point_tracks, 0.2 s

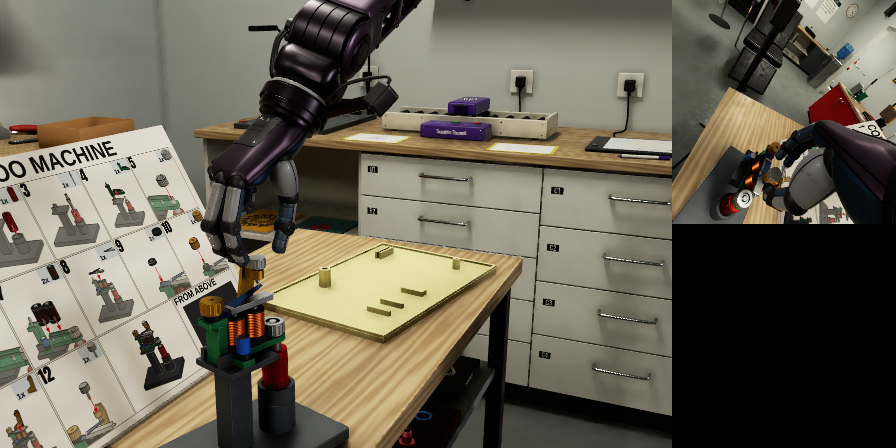R -70 21 670, 1 96 28, -76 19 -62, 31, tips 13 17 104, 20 61 105, 5 61 105, -8 33 52, -18 33 48. Base. Camera 402, 0 -96 -27
0: (251.7, 111.8, 0.637)
1: (280.1, 240.4, 0.686)
2: (232.7, 252.2, 0.654)
3: (0.013, 0.017, 0.104)
4: (0.020, 0.061, 0.105)
5: (0.005, 0.061, 0.105)
6: (-0.008, 0.033, 0.052)
7: (-0.018, 0.033, 0.048)
base: (0.000, 0.000, 0.000)

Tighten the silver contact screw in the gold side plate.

0: (250.5, 112.8, 0.637)
1: (273.2, 239.9, 0.691)
2: (236.8, 254.9, 0.649)
3: (0.013, 0.016, 0.104)
6: (-0.008, 0.033, 0.053)
7: (-0.018, 0.033, 0.049)
